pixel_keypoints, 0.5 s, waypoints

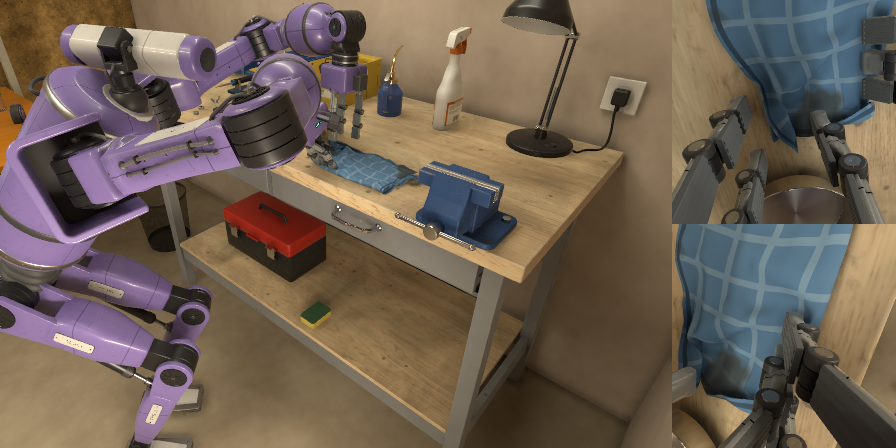R -29 -154 1109, 29 57 77, -61 73 -31, 0. L 12 -241 1168, -6 87 50, -64 35 -68, 48. Camera 1397, 0 -84 -55

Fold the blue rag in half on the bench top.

R471353502490403502485411502 L507304513496377515511369510
